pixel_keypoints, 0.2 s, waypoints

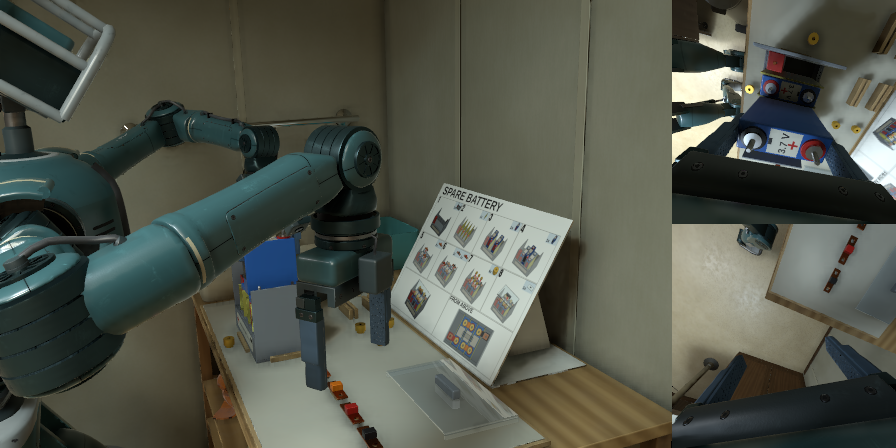R 15 137 656, 4 97 23, 57 -21 79, 110. L -130 52 1194, 7 99 15, 94 -11 32, 100. Base. Camera 1289, -5 -97 -23

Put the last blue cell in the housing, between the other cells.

R509528500 L428448495460535497404546500 B500500500
